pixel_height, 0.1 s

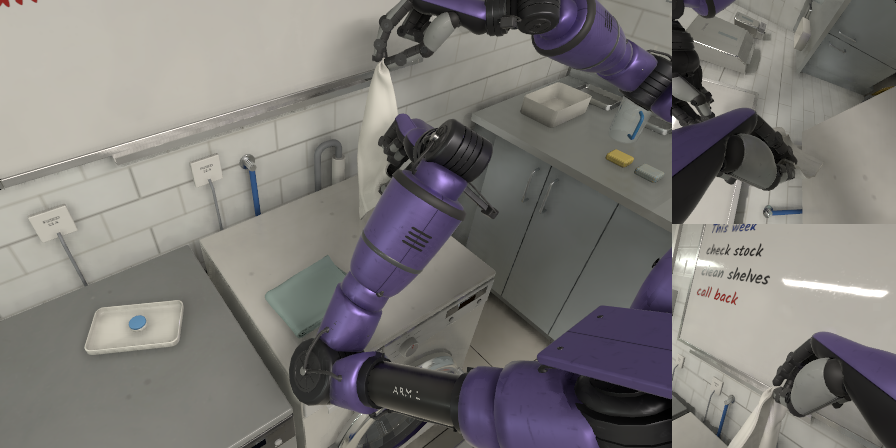R 127 445 1084, -64 77 1, -63 -53 57, 0, tips 28 74 215, 42 99 219, 10 99 218, -17 75 98, -38 73 89. L 132 662 877, -49 82 30, -34 14 -93, 0, tips 25 -70 218, 43 -90 220, 11 -91 220, -18 -75 98, -39 -74 89. Camera 898, 1 67 74, 100 -1 0

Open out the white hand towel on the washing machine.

R384061446503495499500t502526490i497484494m499486493r500500499l501499501 L389184246501507492500t505462485i495517493m499519490r500499500l501500500
